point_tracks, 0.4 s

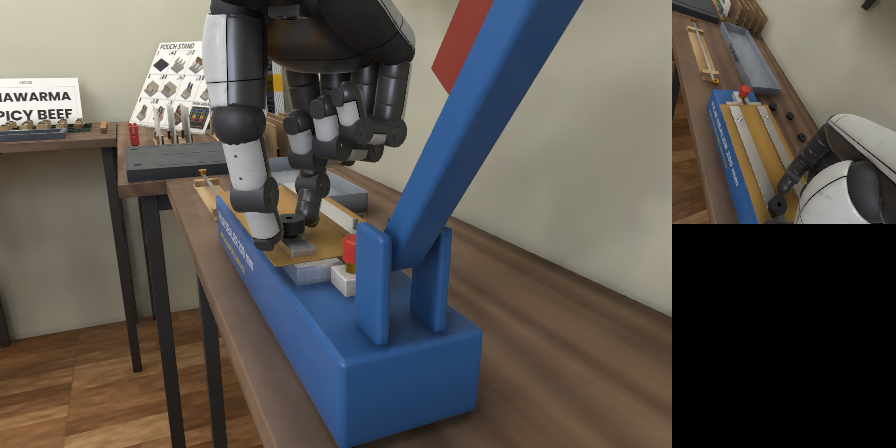R -35 -10 371, -2 95 30, 45 -26 85, 18, tips 21 39 177, 22 95 178, 9 62 105, -14 58 94, -30 56 84. Base. Camera 205, 0 -95 -31
0: (285.8, 34.7, 0.334)
1: (273.2, 215.7, 0.355)
2: (300.9, 203.2, 0.387)
3: (0.021, 0.039, 0.177)
4: (0.022, 0.095, 0.178)
5: (0.009, 0.062, 0.105)
6: (-0.014, 0.058, 0.094)
7: (-0.030, 0.056, 0.084)
base: (0.000, 0.000, 0.000)

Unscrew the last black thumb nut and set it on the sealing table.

0: (279.5, 32.7, 0.334)
1: (261.5, 211.1, 0.362)
2: (309.0, 203.9, 0.380)
4: (0.021, 0.094, 0.178)
